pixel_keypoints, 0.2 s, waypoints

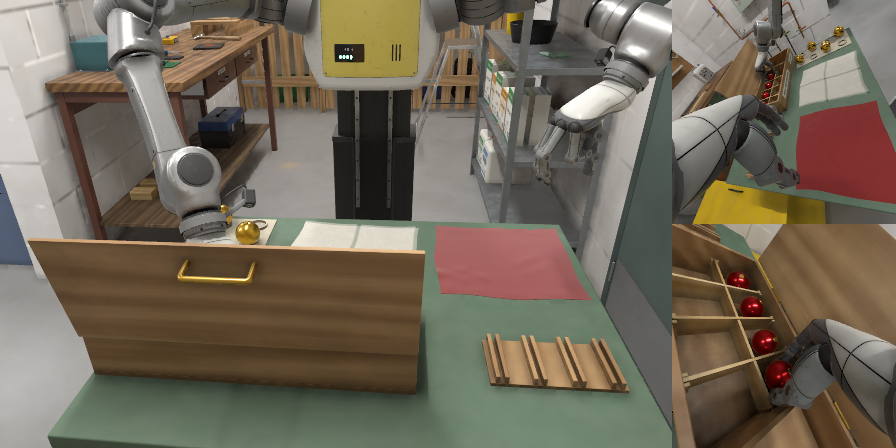R -142 157 756, -2 91 41, 52 36 -78, 31, tips 13 17 134, 17 80 136, 7 49 68, -11 46 60. L 380 -89 864, 3 88 47, 93 -19 30, 68, tips 12 -9 134, 26 -93 136, 7 -93 135, -11 -44 71. Base. Camera 539, -3 -88 -47

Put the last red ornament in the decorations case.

R397552500394647502408677498t499497500i500502500m500500500r500499501 L741310500750412501704425499t500500500i500500500m500500500r500500500 B501501500
